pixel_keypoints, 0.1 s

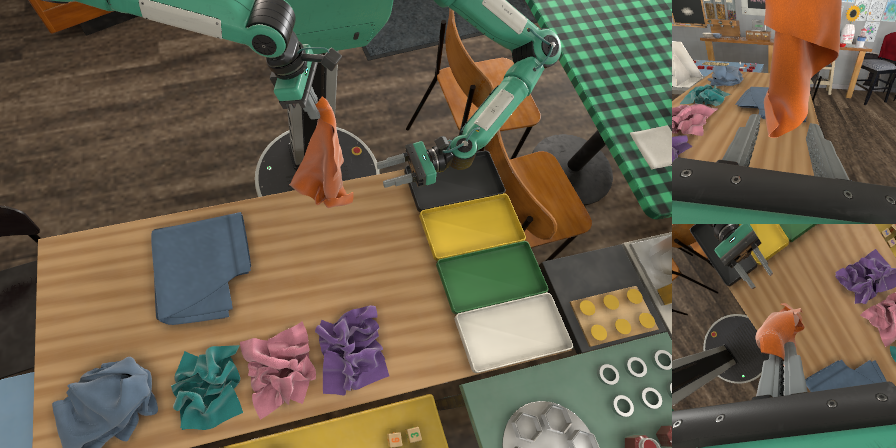R -43 -227 919, 30 45 84, -18 89 -41, 2. L 127 -130 1190, -96 27 0, -23 -84 50, 50. Base. Camera 1293, 3 -41 -91

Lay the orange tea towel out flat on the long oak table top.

R455259505479319503474335501 L589408499542412501548442500 B500500500
